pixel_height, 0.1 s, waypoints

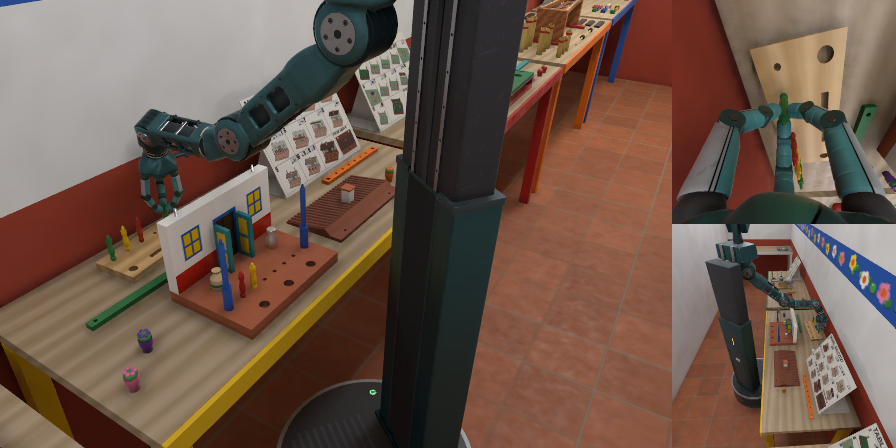R -437 698 1215, -3 100 -4, 35 -3 -94, 8, tips 0 -12 152, 11 6 152, -10 6 152. Base. Camera 774, 0 53 85, 100 0 0

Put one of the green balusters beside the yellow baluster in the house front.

R161199093500500501492t500509495i488493493m512493493 B500500500
